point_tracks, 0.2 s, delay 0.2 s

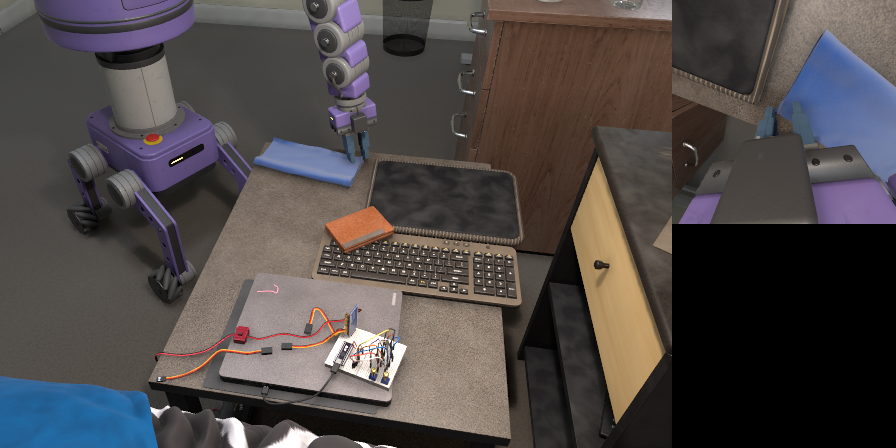R 50 -162 1252, 14 78 61, -92 33 -21, 24. Camera 1153, 0 -75 -66
0: (350.5, 105.8, 1.178)
1: (365.4, 150.2, 1.256)
2: (348.0, 155.9, 1.247)

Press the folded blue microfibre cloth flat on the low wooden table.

0: (349.0, 106.1, 1.178)
1: (363.9, 150.4, 1.256)
2: (346.5, 156.2, 1.247)
